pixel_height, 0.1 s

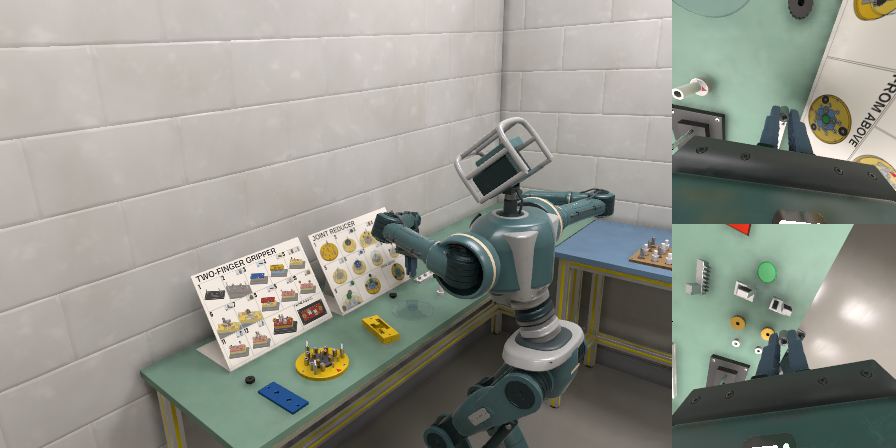R 653 770 1936, 1 100 0, 99 -1 -15, 13. L 238 804 1824, 0 100 0, -71 0 70, 13. Base. Camera 861, -2 31 95, 100 6 0

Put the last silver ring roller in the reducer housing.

R504241117500499500487 L410263089500500500487 B500500500
